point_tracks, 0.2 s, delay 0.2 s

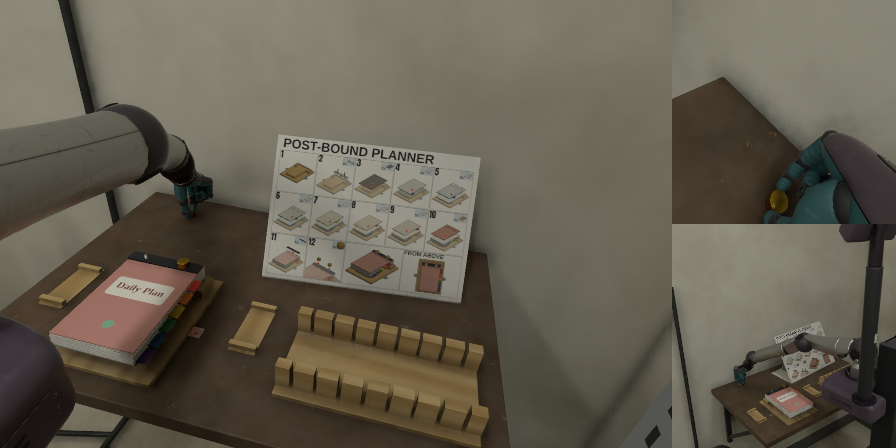R -369 -33 1082, -8 84 53, 5 -53 85, 11, tips 15 28 124, 16 64 125, 7 44 75, -10 40 66, -21 39 60. Base. Camera 592, 7 -84 -53
0: (184.9, 166.9, 1.019)
1: (188.0, 213.0, 1.069)
2: (192.1, 206.9, 1.095)
3: (0.015, 0.028, 0.124)
4: (0.016, 0.064, 0.125)
5: (0.007, 0.044, 0.075)
6: (-0.010, 0.040, 0.066)
7: (-0.021, 0.039, 0.060)
base: (0.000, 0.000, 0.000)

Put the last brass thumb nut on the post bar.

0: (184.8, 166.9, 1.019)
1: (188.8, 211.9, 1.074)
2: (191.4, 208.0, 1.091)
3: (0.016, 0.035, 0.122)
4: (0.016, 0.055, 0.123)
5: (0.007, 0.044, 0.073)
6: (-0.010, 0.040, 0.064)
7: (-0.021, 0.039, 0.058)
